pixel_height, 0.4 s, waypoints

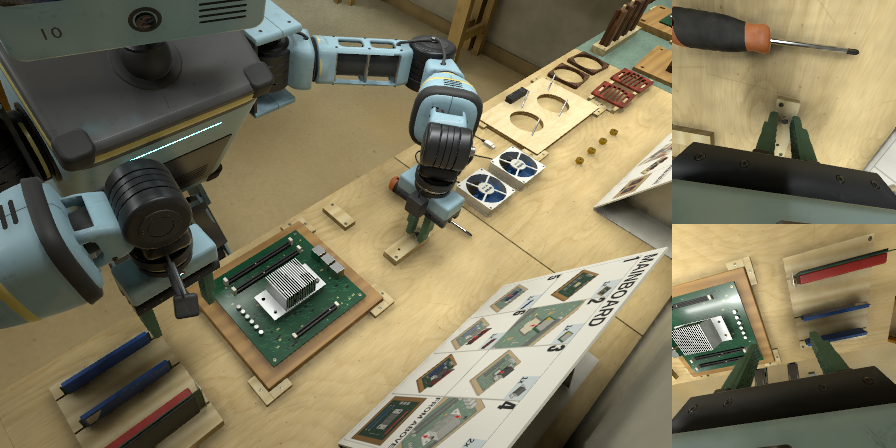R -162 579 342, 0 100 0, -73 0 -68, 70. L 212 688 601, -1 100 0, 68 1 -74, 18. Base. Camera 721, 6 75 66, 100 -8 0

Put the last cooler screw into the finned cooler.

R180309142500501500500 L416230032500500499496 B500500500
